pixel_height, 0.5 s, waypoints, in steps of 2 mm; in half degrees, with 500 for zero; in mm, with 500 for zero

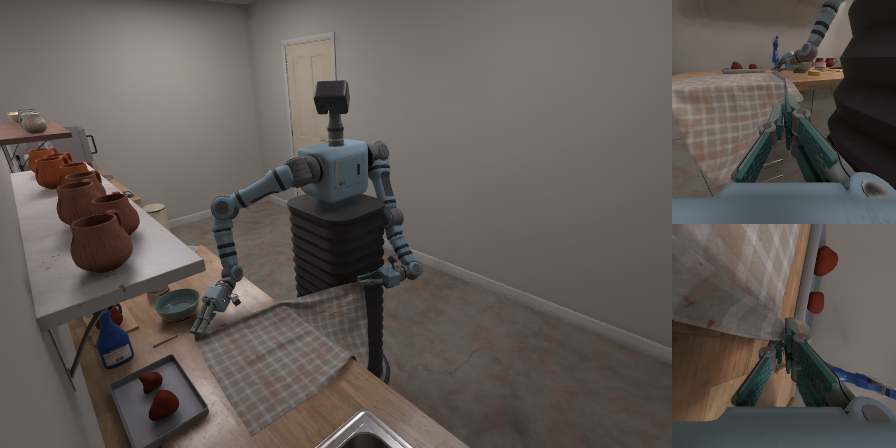R -471 743 928, -29 38 -88, -12 -93 -36, 2. L 73 748 1193, -93 -3 -36, -36 0 93, 2. Camera 1678, -2 39 92, 100 4 0

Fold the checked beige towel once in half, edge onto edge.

R199329467500500500498 L365279483501502499499
